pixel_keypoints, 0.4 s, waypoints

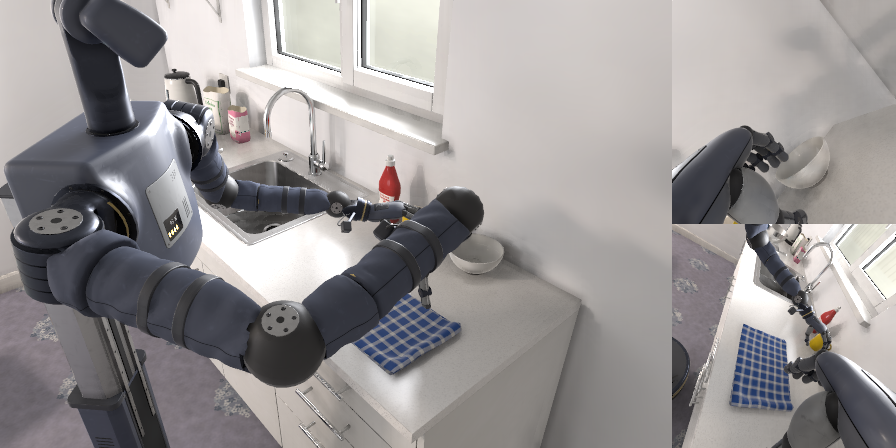R 136 99 916, 3 85 52, -24 -50 83, 96, tips 15 -13 123, 21 105 125, 4 106 126, -13 107 122, -28 104 102. L 207 33 1406, 65 68 35, -76 51 40, 59, tips 15 -10 124, 21 -83 125, 4 -84 125, -13 -85 122, -28 -86 109. Camera 1789, -3 -85 -52

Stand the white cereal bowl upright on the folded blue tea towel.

R579496500t499500501i500501500m500499500l500500500 L567501499589548501609519504t500500500i500500500m500500500r500501500l500500500
